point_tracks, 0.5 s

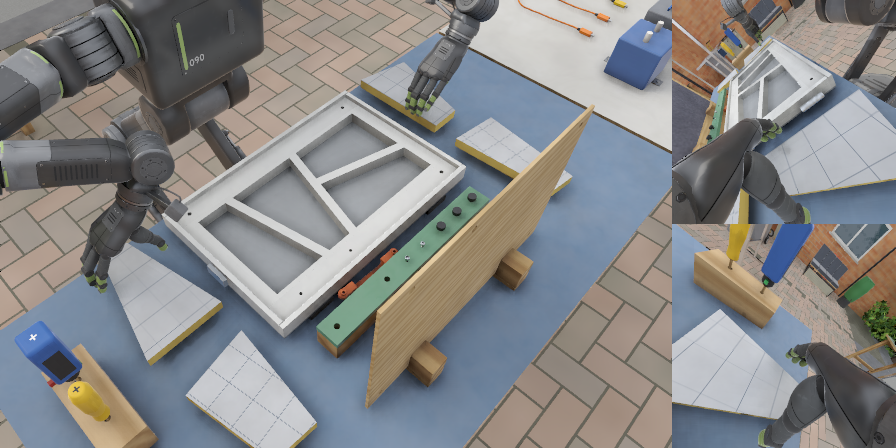R -368 75 987, 0 60 80, -74 54 -40, 96, tips 15 -16 121, 21 110 122, 4 110 123, -13 111 119, -27 107 100. L 215 -302 1274, 0 60 80, 70 -57 43, 96, tips 15 18 120, 21 -112 121, 4 -112 122, -13 -113 118, -28 -110 98. Base. Camera 904, 0 -60 -80
0: (109.1, 225.2, 0.891)
1: (159.1, 246.9, 1.010)
2: (101.8, 283.5, 0.963)
3: (0.015, -0.016, 0.121)
4: (0.021, 0.110, 0.122)
5: (0.004, 0.110, 0.123)
6: (-0.013, 0.111, 0.119)
7: (-0.027, 0.107, 0.100)
10: (434.6, 49.1, 1.178)
11: (442.5, 81.7, 1.298)
12: (411.2, 105.1, 1.249)
13: (0.015, 0.018, 0.120)
14: (0.021, -0.112, 0.121)
15: (0.004, -0.112, 0.122)
16: (-0.013, -0.113, 0.118)
17: (-0.028, -0.110, 0.098)
base: (0.000, 0.000, 0.000)

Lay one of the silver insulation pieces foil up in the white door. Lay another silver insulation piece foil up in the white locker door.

0: (113.8, 236.0, 0.911)
1: (162.2, 256.7, 1.030)
2: (106.1, 292.7, 0.983)
7: (-0.028, 0.108, 0.099)
10: (432.2, 60.2, 1.197)
11: (440.1, 91.3, 1.318)
12: (409.2, 114.7, 1.268)
